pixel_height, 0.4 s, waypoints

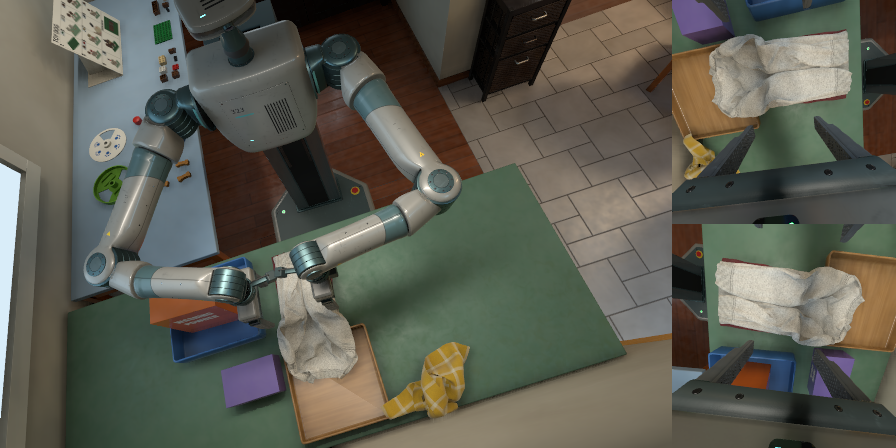R -370 1031 189, 0 100 0, 23 0 -97, 110. L -185 1027 235, 0 100 0, -24 0 97, 110. Base. Camera 1244, -15 91 38, 99 16 0

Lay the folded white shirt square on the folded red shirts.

R274333172500500500509 L338315173501500500510 B500500500
